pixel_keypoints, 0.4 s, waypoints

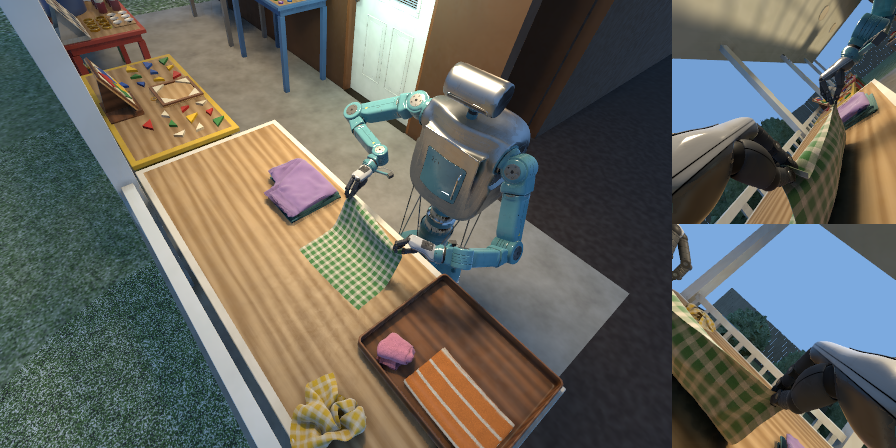R 57 -113 1411, -46 85 26, -48 1 -88, 0, tips 15 40 125, 20 49 125, 4 47 125. L 225 92 1258, -64 29 71, 69 64 35, 0, tips 12 -41 124, 22 -47 125, 4 -52 122. Base. Camera 1970, 4 -64 -77

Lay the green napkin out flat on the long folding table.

R535427547523465549520465543t502519493i499489496m500495497 L593530550569543549565538550t505487496i498508496m500504498
